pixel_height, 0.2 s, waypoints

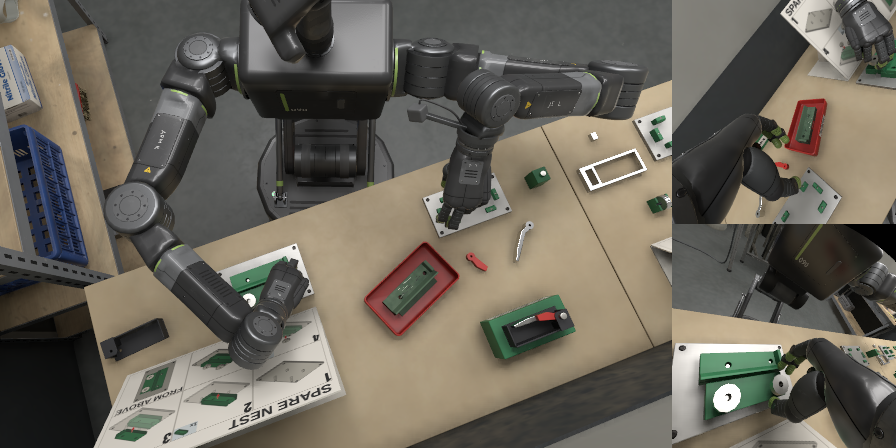R -110 953 93, 0 100 0, 32 -1 95, 42, tips 15 18 124, 24 75 126, 6 76 126, -10 40 66, -21 38 59. L 205 817 241, 0 100 0, 9 0 100, 52, tips 15 -13 124, 23 -80 125, 6 -81 125, -10 -41 66, -21 -39 59. Base. Camera 1009, 0 97 23, 100 0 0

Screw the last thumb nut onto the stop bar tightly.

R282286055500500500490t500505500i500495500m500494500r500500499l500500500 L444200192500500500499t500501500i500500500m500500500r500500500l500500500 B500500500
